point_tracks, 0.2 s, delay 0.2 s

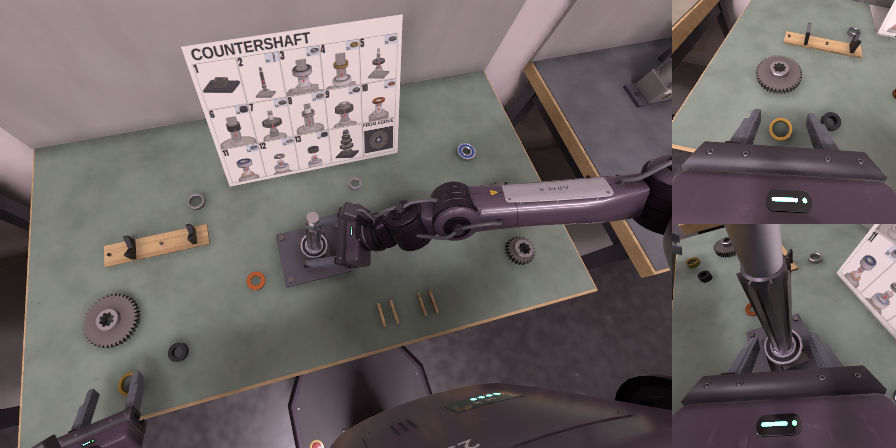R -42 40 685, -80 18 58, 5 -93 36, 72. L -385 288 584, -31 -45 84, 93 -34 17, 65. Base. Camera 1577, 5 -35 -94
0: (364.1, 233.2, 0.616)
1: (312.6, 264.4, 0.669)
2: (316.0, 221.6, 0.702)
10: (94.1, 459.6, 0.484)
11: (139.1, 377.9, 0.591)
12: (88.2, 398.5, 0.577)
base: (0.000, 0.000, 0.000)

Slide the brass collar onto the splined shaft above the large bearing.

0: (381.0, 232.6, 0.607)
1: (327.5, 264.4, 0.660)
2: (330.2, 221.0, 0.693)
10: (97.4, 457.1, 0.492)
11: (142.0, 376.7, 0.599)
12: (90.2, 397.6, 0.585)
